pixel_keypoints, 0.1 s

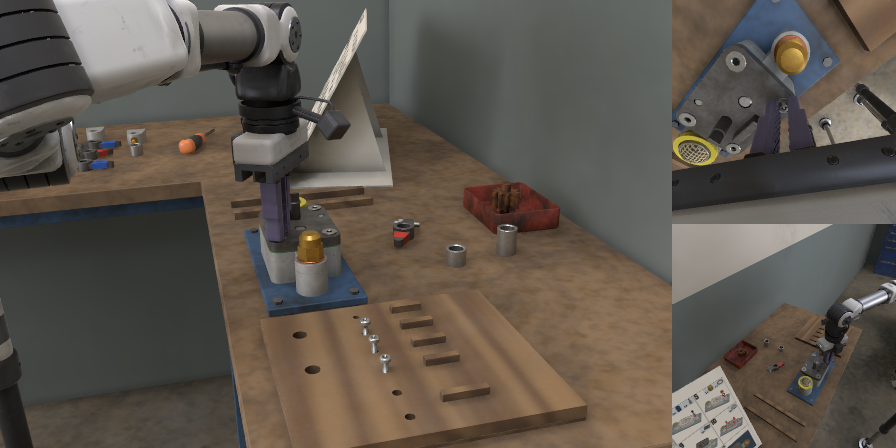R -69 4 843, 3 93 36, -31 35 -88, 10. Base. Camera 383, -3 -93 -36

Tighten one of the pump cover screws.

R435358500448501492435509509 B500500500
